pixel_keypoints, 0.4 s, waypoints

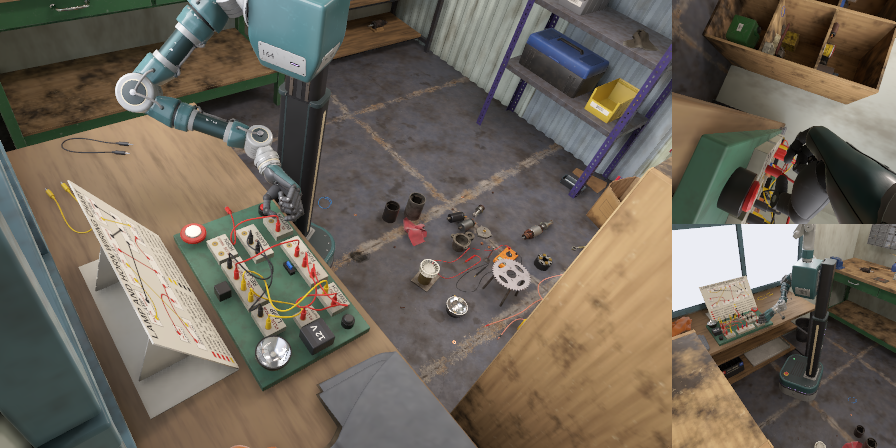R -144 -9 1260, -20 92 -33, 98 21 -1, 9, tips 17 30 106, 18 64 108, 6 44 74, -10 41 66, -21 39 60. Base. Camera 1791, 14 -66 -74

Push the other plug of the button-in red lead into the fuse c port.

R450405464437473487449475489t500500501i500500500m500500500r500500500l500500500 B500500500
